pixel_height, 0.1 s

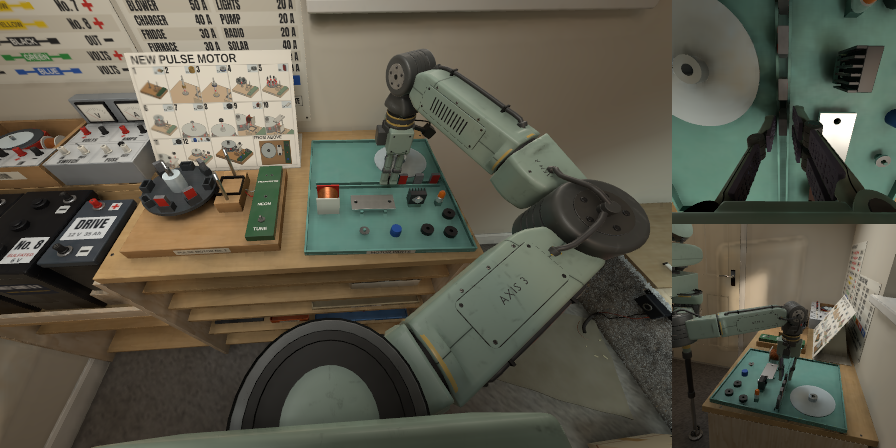R 140 421 503, 0 100 0, 3 0 -100, 21. Base. Head -3 52. Camera 467, 0 78 62, 100 0 0

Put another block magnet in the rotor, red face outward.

R387174047500500500479 B500500500 E501499
